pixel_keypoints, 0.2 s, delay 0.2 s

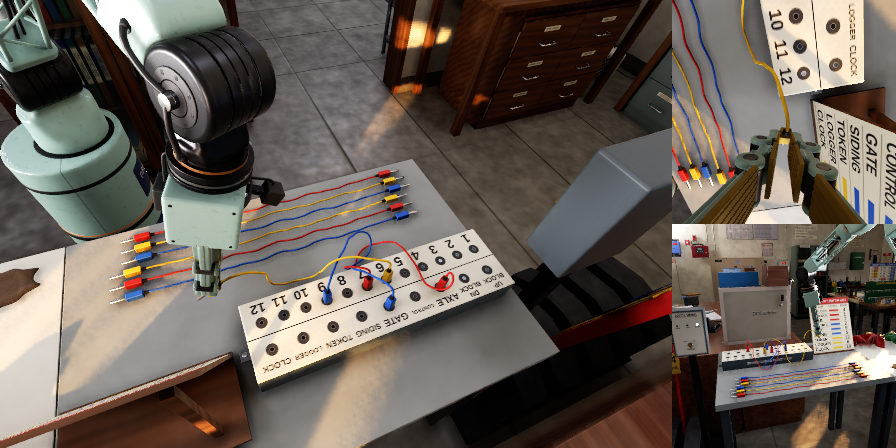R -203 87 573, -27 63 72, 7 76 -64, 13. Base. Camera 700, 5 -62 -79

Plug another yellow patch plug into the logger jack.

R365519425392582440390599453
